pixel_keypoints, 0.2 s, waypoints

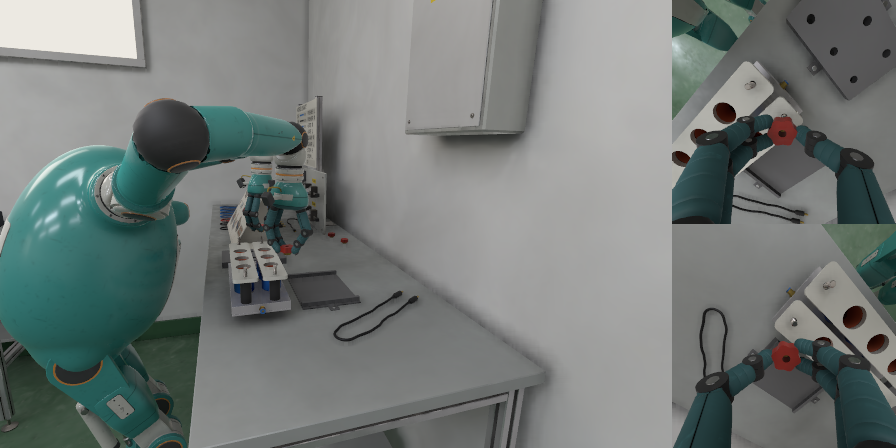R -107 50 793, -5 97 23, -89 -15 43, 21, tips 0 -19 145, 12 19 146, -12 19 146. L -214 4 1015, -4 98 20, 47 -15 87, 22, tips 0 20 145, 12 -20 146, -12 -18 146. Base. Camera 390, 2 -98 -22

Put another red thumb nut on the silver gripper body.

R441458479445539484435537476t500515493i500486495m500487496 L425438500428499494422501507t500485494i500513496m500510496 B500500500
